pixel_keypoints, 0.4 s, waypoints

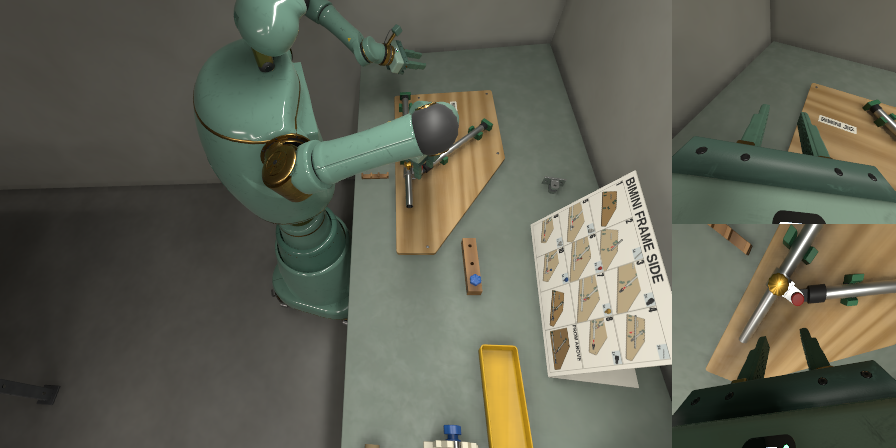R 261 -163 1152, 17 50 85, 70 -67 26, 44. L 291 -566 1346, 92 -2 40, 20 89 -41, 41. Base. Camera 1026, -14 -51 -85

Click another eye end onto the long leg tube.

R612412444606466444620439448 L553248500 B500500500
